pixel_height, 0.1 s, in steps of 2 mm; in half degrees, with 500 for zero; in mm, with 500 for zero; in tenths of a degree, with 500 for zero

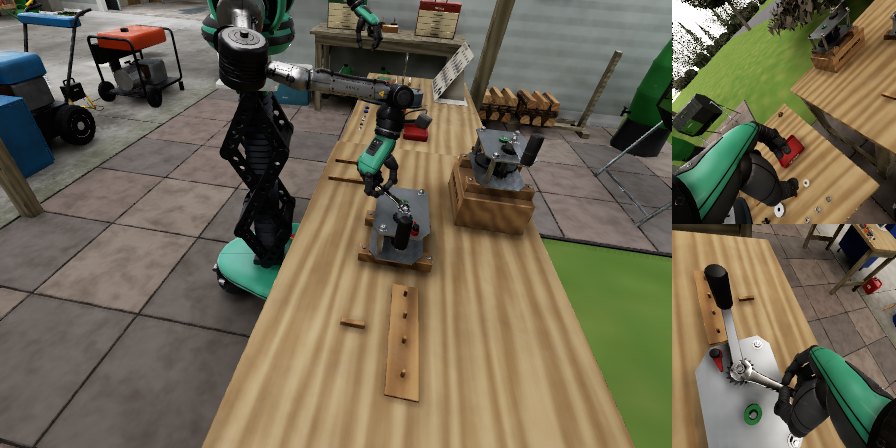R 143 447 693, 38 93 4, -81 35 -47, 0, tips 18 39 104, 19 57 108, 7 44 65, -10 42 58, -21 41 52. L 137 274 1492, 0 100 0, -92 1 40, 36, tips 15 -22 124, 24 -72 125, 7 -73 125, -10 -40 66, -21 -39 60. Base. Camera 1447, 3 62 78, 100 -5 0

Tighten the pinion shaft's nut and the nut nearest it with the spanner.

R385191501500502500500t500500501i501496497m500500499r500500500l500500499 L366045586500500500499t500500500i500501500m500499500r500500500l500500500 B500500500
